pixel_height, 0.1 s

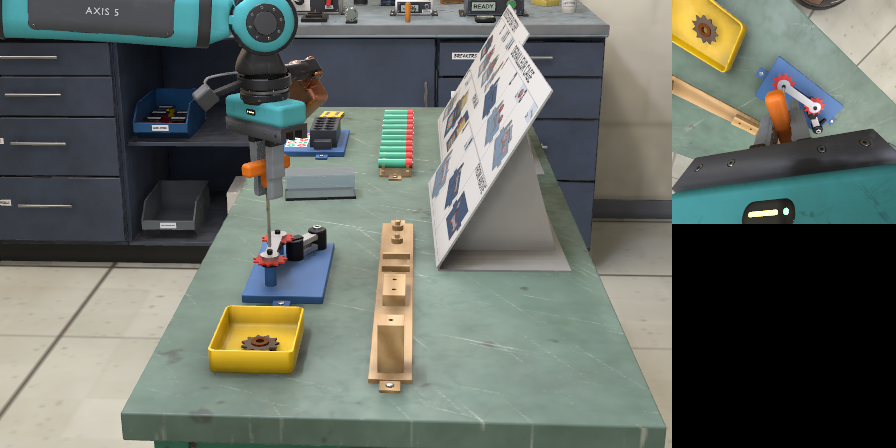R -95 405 1320, 0 100 -1, -70 1 72, 16. Camera 556, 0 33 94, 100 1 0

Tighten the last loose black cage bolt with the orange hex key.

R267186151500434501484
